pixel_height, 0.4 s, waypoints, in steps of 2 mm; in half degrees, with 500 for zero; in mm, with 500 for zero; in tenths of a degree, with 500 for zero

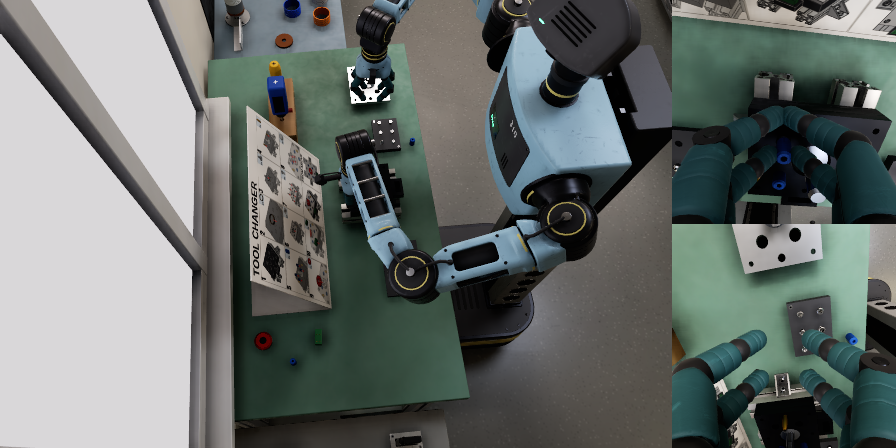R 66 1106 868, 0 100 0, 100 0 -8, 26, tips 19 -21 131, 19 21 131, -19 21 131, -19 -21 131. L 19 1174 604, 2 100 1, -18 0 98, 0, tips 19 5 130, 19 -6 131, -19 -12 131, -19 12 131. Base. Camera 2106, -2 91 41, 100 2 0

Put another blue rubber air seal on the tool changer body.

R371090500500500500501t500500500i500501500m500500500r500500500 L354196464t500492497i500512494m500516493r500484494 B500500500
